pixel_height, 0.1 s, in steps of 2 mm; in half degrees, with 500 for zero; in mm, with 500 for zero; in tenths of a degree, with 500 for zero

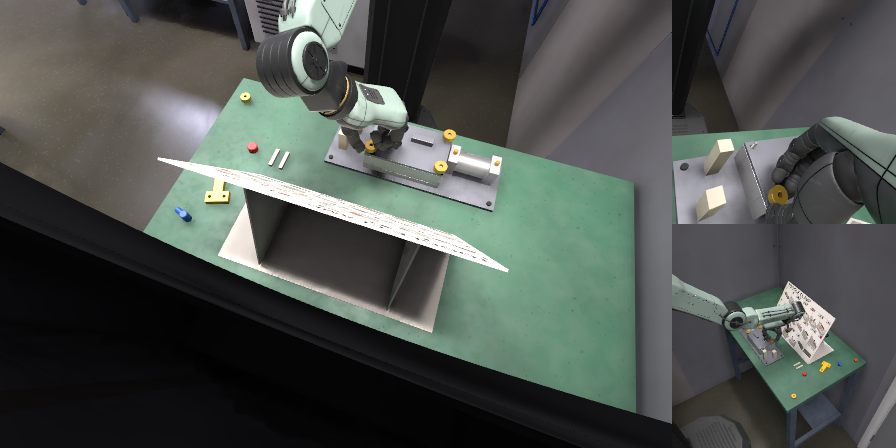R 61 501 393, 3 100 1, 94 -3 33, 24, tips 20 35 148, 31 77 150, 8 78 150, -13 48 80. Base. Camera 1405, -1 92 40, 100 1 0

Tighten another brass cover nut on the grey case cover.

R370142451500482500499t499500500i500500500m500500500r500500499
